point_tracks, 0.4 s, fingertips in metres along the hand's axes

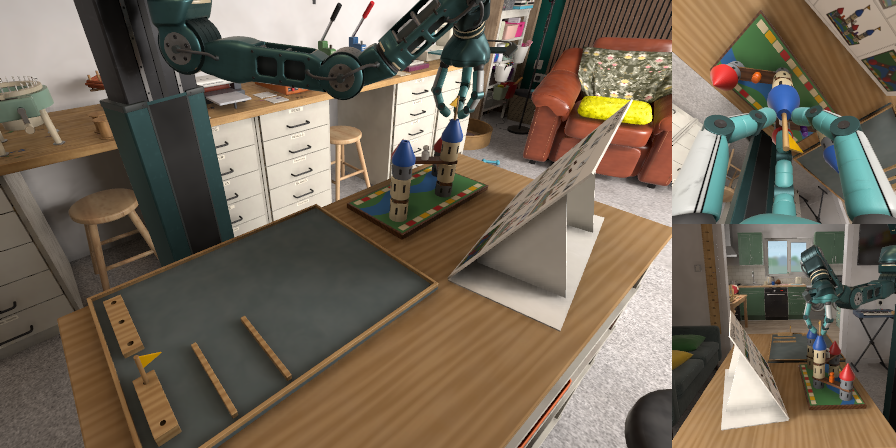R 265 -253 805, 0 84 54, -50 47 -73, 21, tips 0 -19 152, 16 9 153, -16 9 153. Base. Camera 470, -2 -83 -56
0: (465.2, 49.1, 0.740)
1: (457.3, 106.6, 0.819)
2: (452.4, 111.0, 0.790)
3 thumb: (0.000, -0.019, 0.152)
4 index: (0.016, 0.009, 0.153)
5 middle: (-0.016, 0.009, 0.153)
base: (0.000, 0.000, 0.000)

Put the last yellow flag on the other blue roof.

0: (466.4, 41.5, 0.732)
1: (458.3, 100.3, 0.812)
2: (453.3, 104.6, 0.782)
4 index: (0.017, 0.009, 0.153)
5 middle: (-0.017, 0.010, 0.152)
